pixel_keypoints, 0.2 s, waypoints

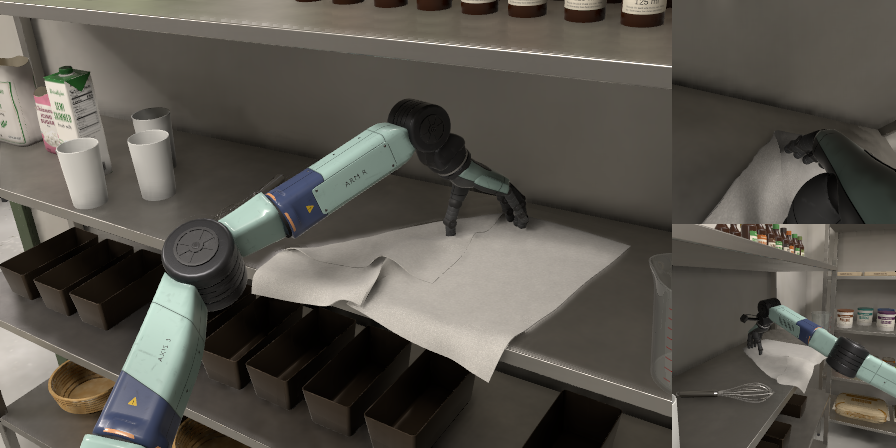R 245 1 1312, 9 88 46, 94 -23 25, 96, tips 17 -9 122, 21 106 124, 3 109 125, -13 107 122, -28 103 103. Camera 640, -8 -88 -46

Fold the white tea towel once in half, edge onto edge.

R641409499612520495669493504t498501500i500500500m501496501r500500500l500501499
